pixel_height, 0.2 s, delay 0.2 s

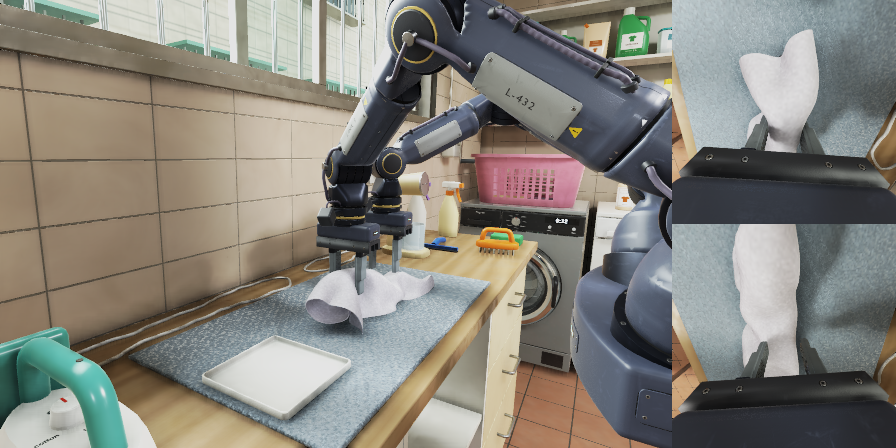R 108 242 873, 0 100 0, -85 0 52, 45. L 24 245 738, 0 100 0, -86 0 52, 39. Base. Camera 305, 0 17 99, 100 -1 0

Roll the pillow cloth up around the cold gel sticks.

R384261070500500500533 L346277074500500500497 B500500500
